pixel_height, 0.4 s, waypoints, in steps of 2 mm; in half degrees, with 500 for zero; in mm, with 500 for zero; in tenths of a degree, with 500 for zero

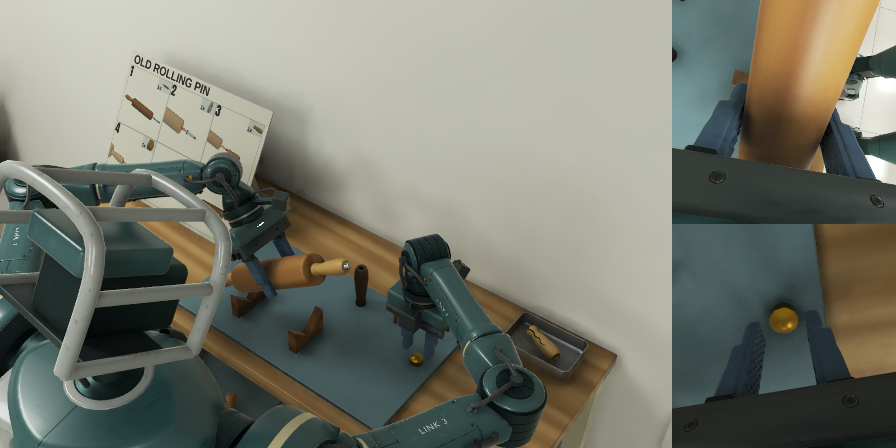R 136 1052 958, 0 100 0, 78 0 -62, 33. L -97 950 1018, 45 82 -36, -63 0 -78, 54. Base. Camera 1957, 0 63 78, 100 1 0

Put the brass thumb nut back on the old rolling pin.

R416354443500500500499 L281278505500500500490 B500500500
